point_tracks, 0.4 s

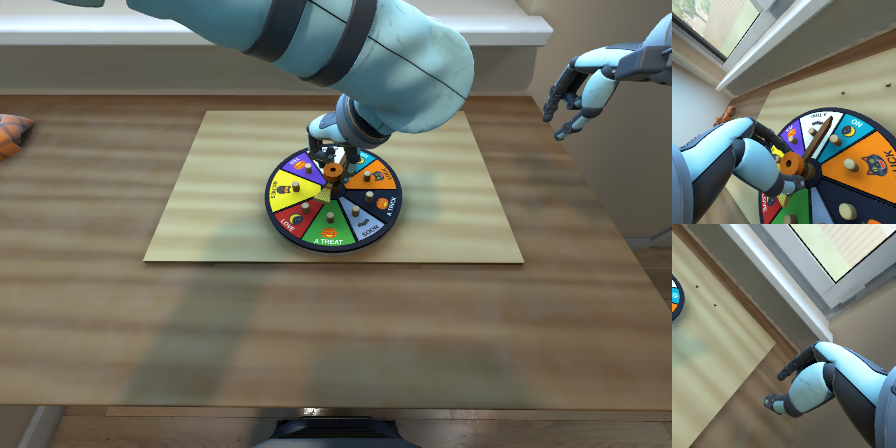R 292 -134 363, 0 54 84, 0 -84 54, 14, tips 13 21 105, 13 58 106, 5 37 62. L -5 -83 411, 0 54 84, 81 49 -32, 20, tips 11 -16 105, 14 -60 105, 6 -38 59. Base. Head 0 35. Camera 1155, 0 -54 -84
0: (640.8, 14.5, 0.262)
1: (561.2, 129.9, 0.354)
2: (550.1, 113.6, 0.372)
3: (0.013, 0.021, 0.105)
4: (0.013, 0.058, 0.106)
5: (0.005, 0.037, 0.062)
10: (330.6, 92.0, 0.311)
11: (342.8, 173.5, 0.405)
12: (321.0, 162.0, 0.418)
13: (0.011, -0.016, 0.105)
14: (0.014, -0.060, 0.105)
15: (0.006, -0.038, 0.059)
base: (0.000, 0.000, 0.000)
head: (0.001, 0.619)

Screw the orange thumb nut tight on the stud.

0: (640.6, 14.5, 0.262)
1: (561.2, 129.9, 0.354)
2: (550.0, 113.6, 0.372)
5: (0.005, 0.037, 0.061)
10: (330.6, 92.0, 0.311)
11: (337.1, 170.5, 0.408)
12: (326.4, 164.8, 0.415)
13: (0.011, -0.030, 0.102)
14: (0.014, -0.046, 0.103)
15: (0.006, -0.038, 0.058)
